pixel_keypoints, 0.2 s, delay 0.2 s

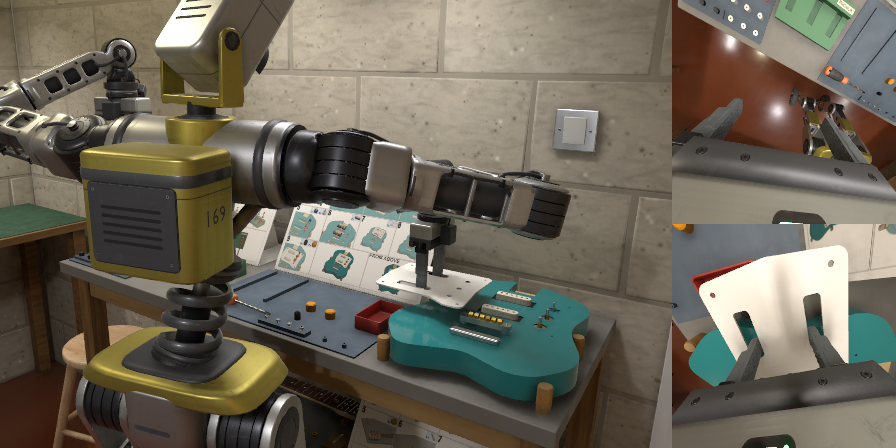R 191 107 1174, -2 97 26, 57 -20 80, 64. L -450 -149 1236, -1 97 26, 93 10 -34, 110. Base. Camera 503, 1 -97 -26

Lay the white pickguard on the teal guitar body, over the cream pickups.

R641500470630595473644579468 L287311500 B500500500
